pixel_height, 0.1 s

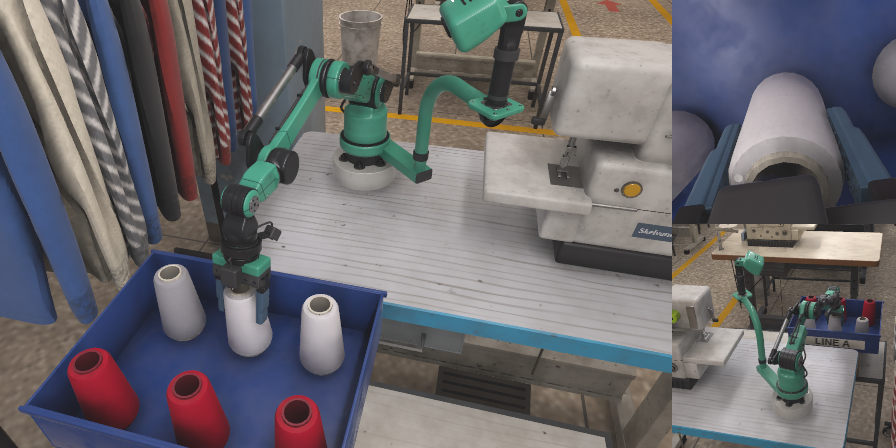R -145 555 500, -8 98 -19, -92 0 40, 55. Camera 610, -1 62 79, 100 1 0

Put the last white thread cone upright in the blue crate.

R242309049500500500490
